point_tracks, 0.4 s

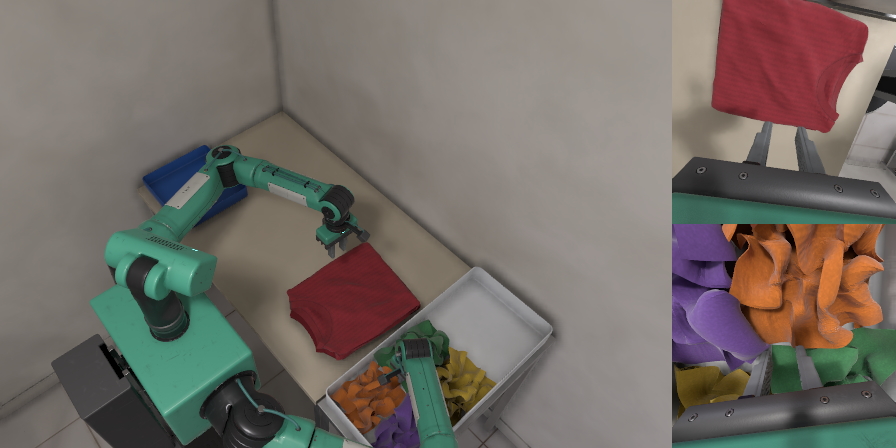R 200 453 1565, -1 61 79, -64 -61 47, 30. L 3 74 1576, 0 61 79, -77 51 -39, 30. Base. Camera 1543, 0 -61 -79
0: (410.8, 366.0, 1.470)
1: (412.2, 389.8, 1.553)
2: (399.8, 376.6, 1.577)
10: (335.9, 223.0, 1.482)
11: (329.3, 253.5, 1.567)
12: (342.7, 244.2, 1.586)
base: (0.000, 0.000, 0.000)

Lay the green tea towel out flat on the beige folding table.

0: (410.3, 367.8, 1.479)
1: (411.7, 391.4, 1.562)
2: (399.4, 378.2, 1.585)
10: (335.9, 223.0, 1.482)
11: (329.3, 253.5, 1.566)
12: (342.8, 244.3, 1.586)
